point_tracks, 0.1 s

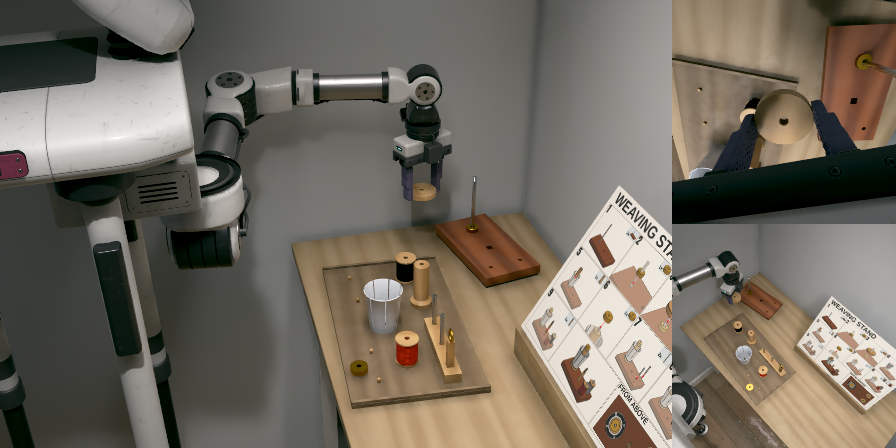R 174 -70 1766, 4 86 50, 85 -29 44, 57. Base. Camera 1857, -4 -86 -51
0: (421.6, 134.0, 1.706)
1: (405.3, 193.5, 1.749)
2: (436.1, 183.2, 1.783)
base: (0.000, 0.000, 0.000)

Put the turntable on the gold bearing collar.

0: (441.0, 120.8, 1.719)
1: (424.6, 179.3, 1.766)
2: (454.2, 170.6, 1.794)
